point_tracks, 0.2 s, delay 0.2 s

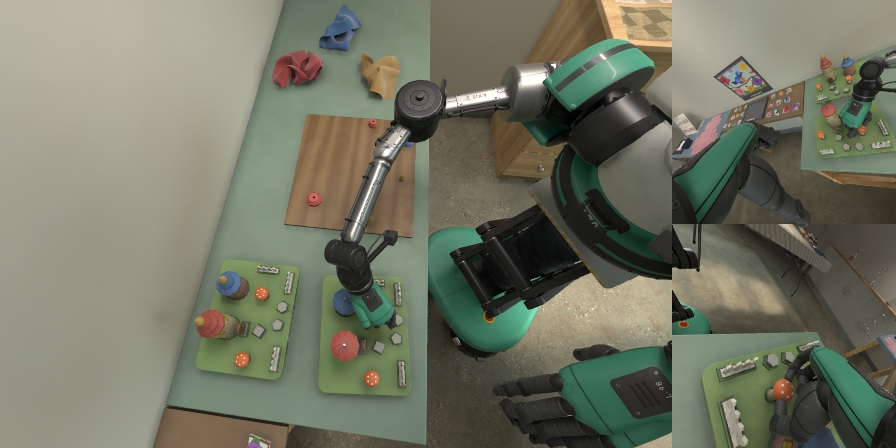R 94 201 722, 2 38 93, 59 75 -32, 15, tips 17 26 107, 17 66 108, 7 45 63, -10 43 56, -22 41 51. L 262 190 384, 4 38 92, 92 -38 12, 96, tips 15 12 123, 21 -106 124, 4 -106 125, -13 -107 122, -28 -104 102. Base. Camera 797, -3 -38 -92
0: (381.0, 300.8, 0.611)
1: (370.2, 302.0, 0.728)
2: (379.4, 314.1, 0.717)
3: (0.017, 0.026, 0.107)
4: (0.017, 0.066, 0.108)
5: (0.007, 0.045, 0.063)
6: (-0.010, 0.043, 0.056)
7: (-0.022, 0.041, 0.051)
10: (623.0, 383.9, 0.273)
11: (581.1, 354.3, 0.391)
12: (504.0, 394.7, 0.377)
13: (0.015, 0.012, 0.123)
14: (0.021, -0.106, 0.124)
15: (0.004, -0.106, 0.125)
16: (-0.013, -0.107, 0.122)
17: (-0.028, -0.104, 0.102)
base: (0.000, 0.000, 0.000)

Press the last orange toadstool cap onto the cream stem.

0: (380.9, 301.1, 0.619)
1: (371.9, 305.1, 0.733)
2: (377.2, 312.0, 0.727)
3: (0.017, 0.034, 0.103)
4: (0.019, 0.056, 0.104)
6: (-0.011, 0.042, 0.056)
7: (-0.021, 0.041, 0.051)
10: (623.1, 383.7, 0.273)
11: (581.1, 354.2, 0.391)
12: (504.1, 394.5, 0.377)
